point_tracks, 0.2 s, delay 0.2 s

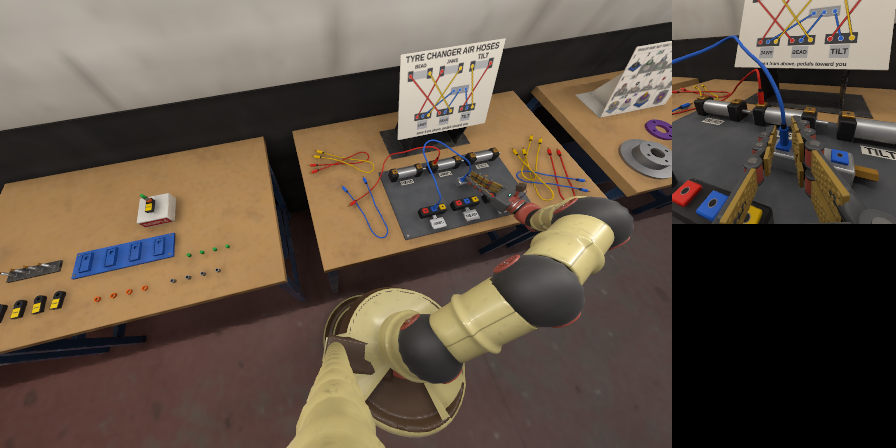R 578 -191 950, -55 -65 53, 83 -52 22, 21. Base. Camera 864, 0 -42 -91
0: (497.6, 194.3, 0.887)
1: (467.8, 180.2, 0.945)
2: (474.5, 175.6, 0.955)
base: (0.000, 0.000, 0.000)

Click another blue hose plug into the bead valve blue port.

0: (516.0, 188.9, 0.800)
1: (481.8, 174.1, 0.862)
2: (490.2, 168.3, 0.869)
